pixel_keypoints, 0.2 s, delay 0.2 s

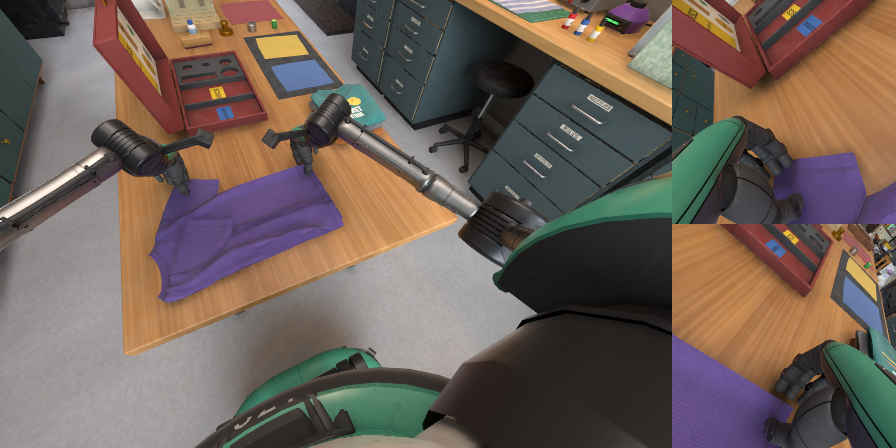R -81 -149 650, -6 54 84, -44 -77 47, 28, tips 15 26 124, 21 69 126, 4 69 125, -12 67 122, -28 69 109. L -348 -91 594, -7 54 84, 43 77 -46, 28, tips 15 -26 124, 21 -70 125, 4 -69 125, -12 -68 122, -28 -70 109. Base. Head -25 50. Camera 484, 6 -54 -84

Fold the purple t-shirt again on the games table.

R464351501471421504464405499t501506499i500496499m500498500r500496500l501496500 L323381502350448512349438491t504461484i499522494m500513496r500504500l500504500 B500500500
